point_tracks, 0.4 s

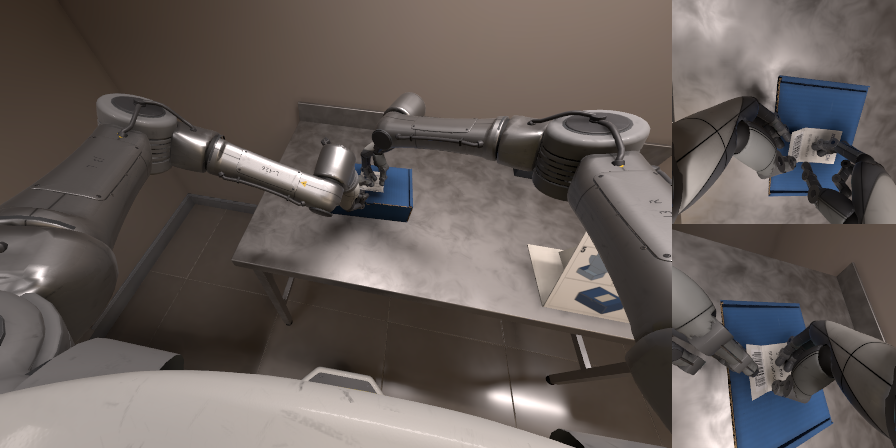R 125 -136 807, 21 75 62, -59 -41 69, 22, tips 15 32 134, 26 70 135, 7 70 136, -11 43 72. L 88 -100 762, 71 -19 68, 42 -66 -62, 22, tips 15 -32 135, 26 -71 136, 7 -69 135, -11 -43 71. Base. Camera 677, 0 -58 -81
0: (371.1, 141.6, 0.733)
1: (380.7, 180.7, 0.793)
2: (371.2, 176.7, 0.822)
3: (0.015, 0.032, 0.134)
4: (0.026, 0.070, 0.135)
5: (0.007, 0.070, 0.136)
6: (-0.011, 0.043, 0.072)
10: (336.1, 193.2, 0.680)
11: (368.9, 182.9, 0.749)
12: (361.8, 193.6, 0.775)
13: (0.015, -0.032, 0.135)
14: (0.026, -0.071, 0.136)
15: (0.007, -0.069, 0.135)
16: (-0.011, -0.043, 0.071)
base: (0.000, 0.000, 0.000)

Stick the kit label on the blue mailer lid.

0: (371.2, 144.7, 0.738)
1: (381.4, 183.5, 0.796)
2: (371.4, 179.5, 0.827)
3: (0.015, 0.031, 0.134)
4: (0.027, 0.074, 0.137)
6: (-0.011, 0.043, 0.071)
10: (335.5, 195.0, 0.676)
11: (368.6, 184.4, 0.745)
12: (361.3, 195.3, 0.771)
13: (0.015, -0.032, 0.134)
14: (0.026, -0.070, 0.135)
15: (0.006, -0.070, 0.136)
